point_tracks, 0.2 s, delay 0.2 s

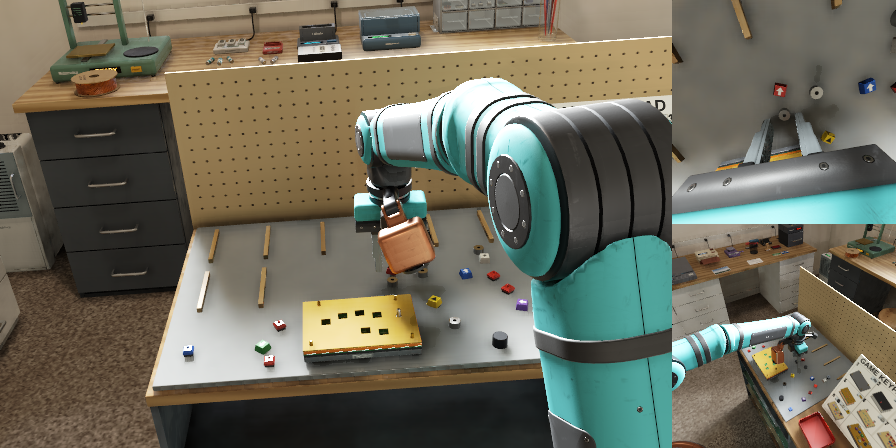R 91 64 1149, 6 87 49, 100 -5 -4, 31. Base. Camera 1412, -6 -87 -49
0: (388.6, 197.1, 1.090)
1: (375.1, 262.5, 1.150)
2: (406.1, 261.1, 1.148)
base: (0.000, 0.000, 0.000)

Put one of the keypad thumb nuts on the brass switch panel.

0: (389.7, 197.7, 1.092)
1: (376.2, 263.2, 1.151)
2: (406.6, 261.6, 1.150)
